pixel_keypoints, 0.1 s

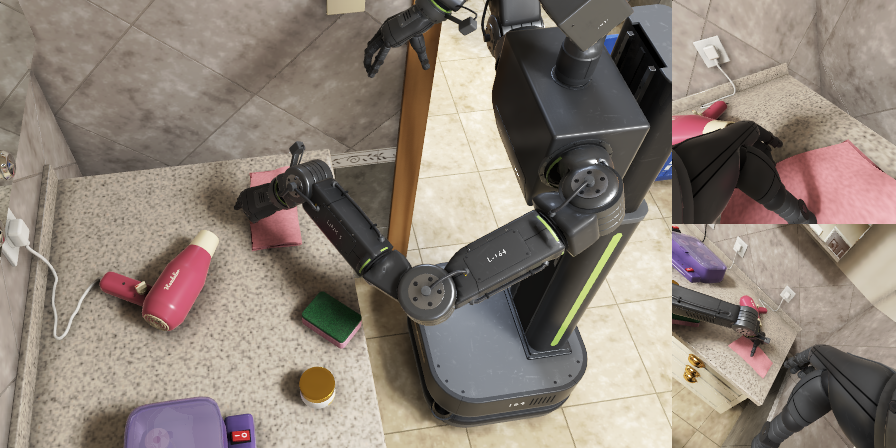R 111 -278 1210, 0 58 82, -99 12 -8, 81, tips 13 -10 103, 18 89 104, 3 90 105, -11 90 102, -24 88 86. L -155 -41 1377, -4 18 98, 98 -16 7, 60, tips 13 11 103, 13 -86 105, 5 -37 62, -8 -33 55, -18 -32 50. Camera 1128, 0 -58 -82

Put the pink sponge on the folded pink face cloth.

R566182500588262500533270500 L417438486439456487403464488t500500500i500496498m500500500r500500500l500499499
